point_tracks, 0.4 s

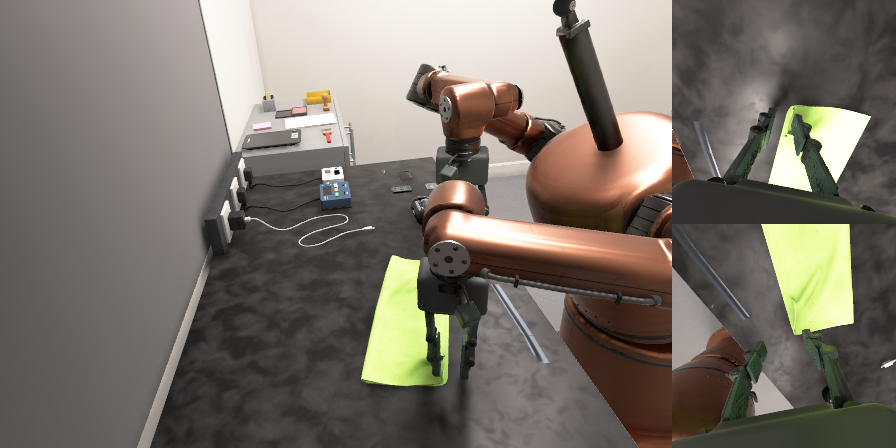R 255 20 939, 10 87 48, -96 -4 27, 65. L 181 220 718, 10 87 48, -96 -4 27, 30. Camera 580, -10 -87 -48
0: (460.3, 179.6, 0.881)
1: (479.8, 233.7, 0.928)
2: (437.4, 231.9, 0.950)
10: (451.0, 302.2, 0.661)
11: (433.4, 360.1, 0.725)
12: (465.8, 363.8, 0.711)

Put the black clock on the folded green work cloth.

0: (460.3, 179.5, 0.882)
1: (479.8, 233.7, 0.928)
2: (437.4, 231.9, 0.950)
10: (471.6, 294.5, 0.645)
11: (440.2, 353.1, 0.714)
12: (497.2, 359.3, 0.691)
